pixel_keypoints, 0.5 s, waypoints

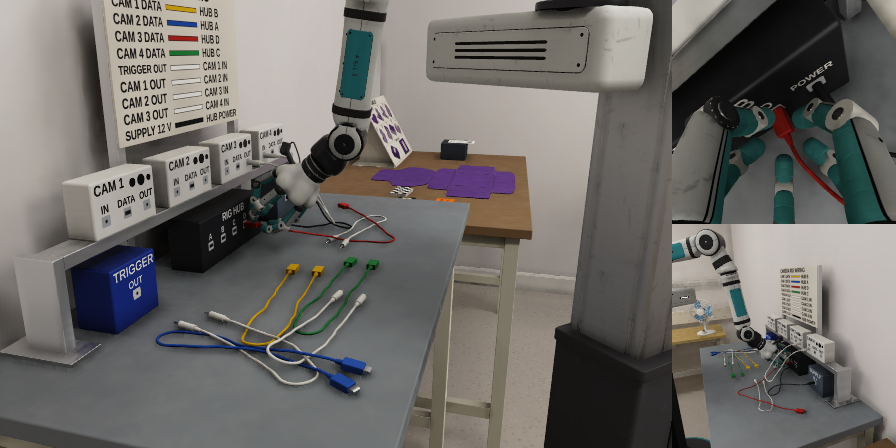R -155 -16 1225, -71 59 39, 65 76 3, 37, tips 0 -27 146, 25 -8 146, 15 22 147, -16 22 146, -25 -8 146. Base. Camera 401, 0 -96 -29

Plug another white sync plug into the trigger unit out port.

R486384462438441443463469451t500498500i502499500m501501500r499501500l498499500 B500500500
